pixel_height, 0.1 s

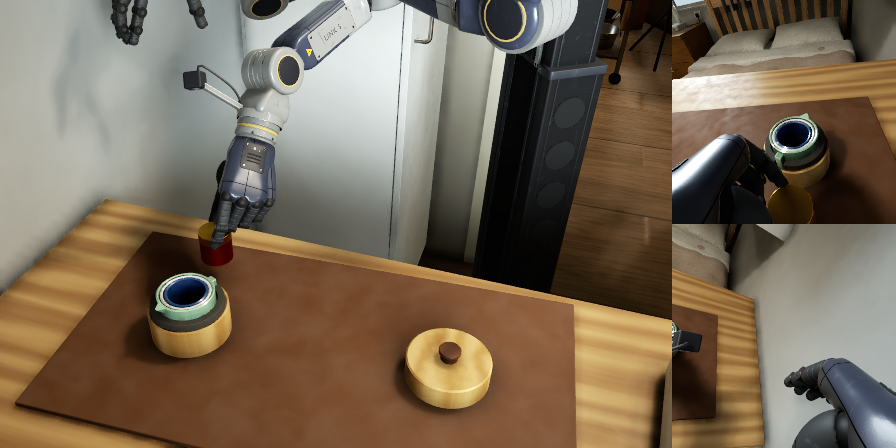R -248 366 986, 0 100 -7, -74 -5 -67, 96, tips 15 -12 123, 21 106 124, 4 106 125, -13 107 122, -28 104 102. L -168 580 776, -41 91 -6, -15 0 99, 26, tips 15 -18 124, 15 -73 125, 6 -45 63, -10 -43 56, -22 -42 51. Camera 676, 0 59 81, 100 0 0

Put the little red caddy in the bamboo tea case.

R166027310500500500500 L212220115500500500485t501486497i501515497m500500500r500499500l500500500
